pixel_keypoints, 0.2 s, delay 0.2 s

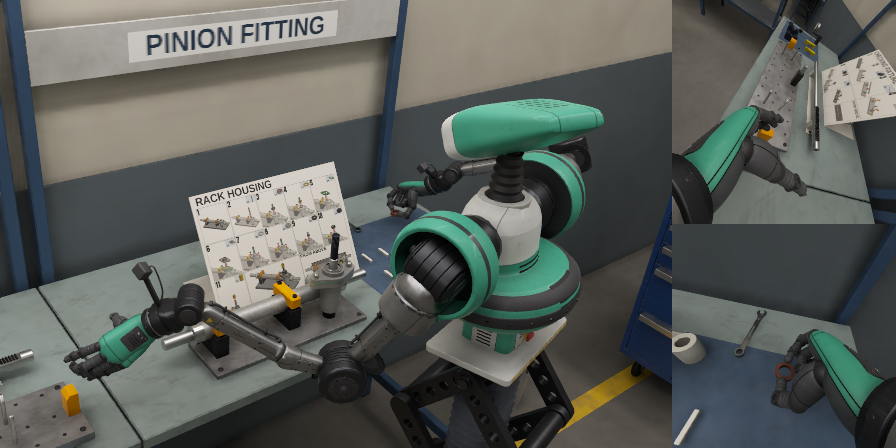R 170 -28 2203, -49 85 19, -52 -46 72, 14, tips 17 26 106, 17 66 108, 6 44 67, -10 41 60, -22 41 54. L -461 218 1433, -70 9 71, 51 -63 59, 96, tips 15 12 123, 21 -106 124, 4 -106 125, -13 -107 122, -28 -104 102. Base. Camera 1091, 8 -87 -49

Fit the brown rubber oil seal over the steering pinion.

R587414455570474455564468451t500502499i501497499m500500500r500500500l501500501 L290670500i500500500m500500500 B500500500
